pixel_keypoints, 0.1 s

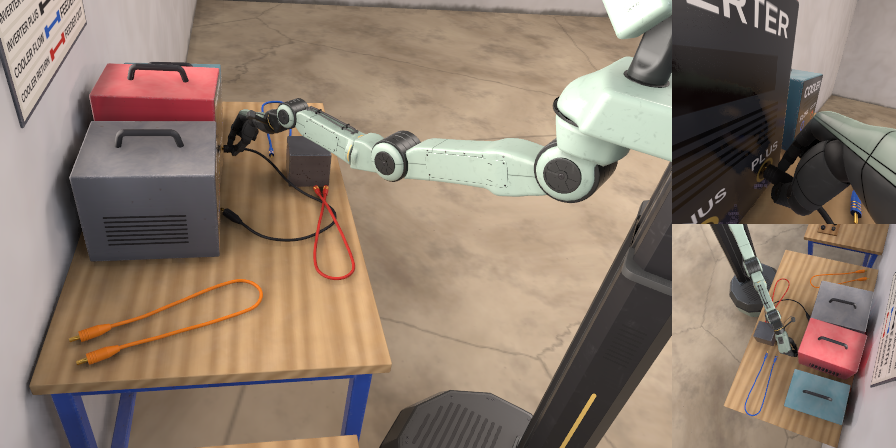R -304 -231 1651, -59 67 45, -33 -71 62, 9, tips 16 36 149, 21 73 149, 8 54 75, -14 52 67. Base. Camera 1725, 8 -79 -61

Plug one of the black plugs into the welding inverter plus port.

R415336498395385500394379497t506519495i502487496m500500501r500499500 B500500500
